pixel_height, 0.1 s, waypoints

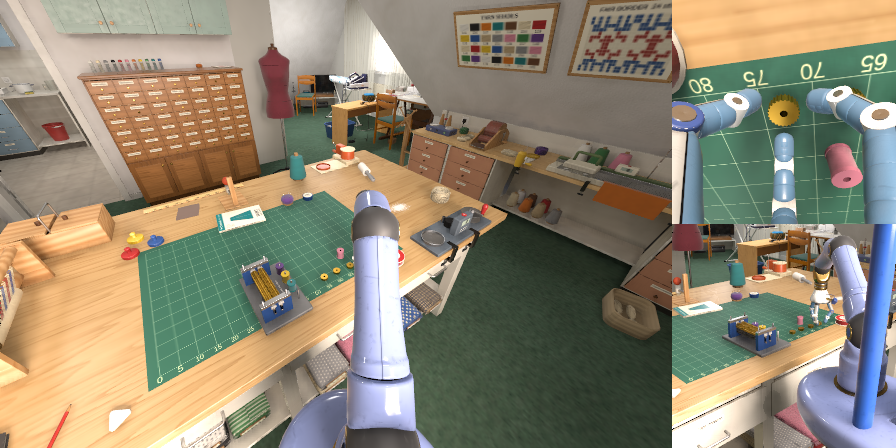R 99 666 683, 0 100 0, -100 0 5, 41, tips 0 -29 146, 25 14 146, -25 14 147. Camera 690, 0 60 80, 100 0 0

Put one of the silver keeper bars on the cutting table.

R361252043500499500502t500499500i501501500m499501500
